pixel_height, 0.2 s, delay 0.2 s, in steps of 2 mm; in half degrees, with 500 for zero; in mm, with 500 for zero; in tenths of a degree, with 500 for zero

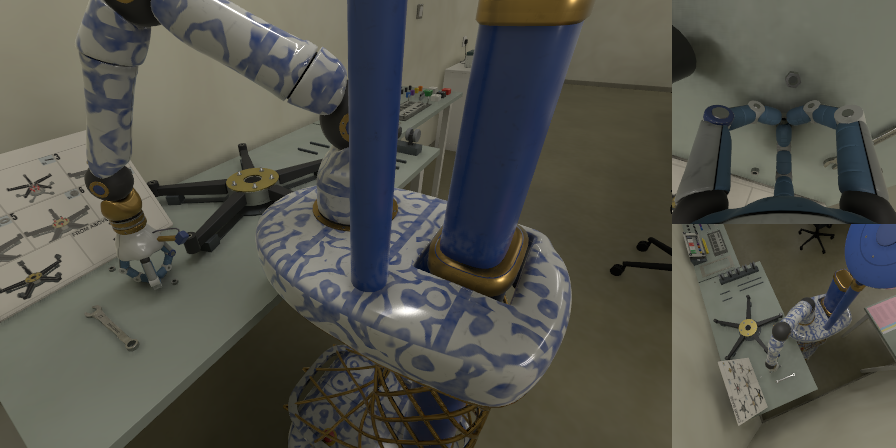R -421 513 546, -1 100 1, -45 0 -90, 8, tips 0 -12 132, 11 6 131, -11 6 131. Base. Camera 1296, -2 56 83, 100 3 0

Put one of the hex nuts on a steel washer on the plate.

R157250415500481499492t500503498i496498497m504498497 B500500500
